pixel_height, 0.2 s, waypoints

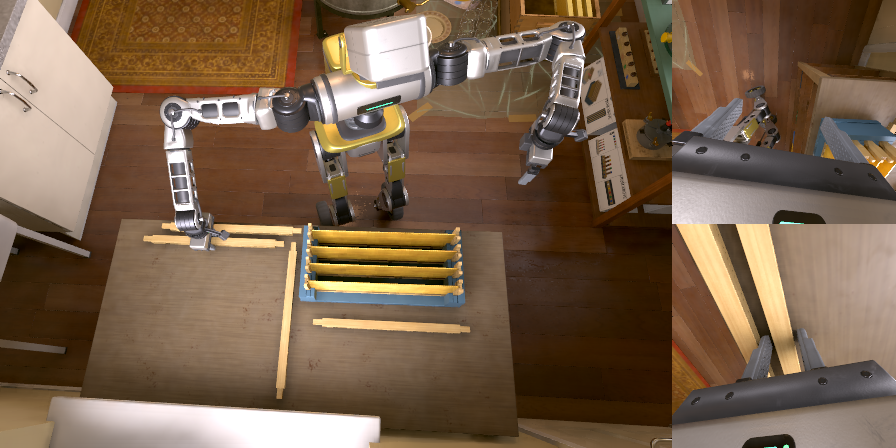R -464 1277 390, 0 100 0, -5 0 -100, 36. L 478 1043 536, 0 100 0, -22 0 -98, 110. Base. Camera 1293, -4 94 33, 100 5 0

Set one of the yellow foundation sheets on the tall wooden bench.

R211239024500500500500 L524161250 B500500500
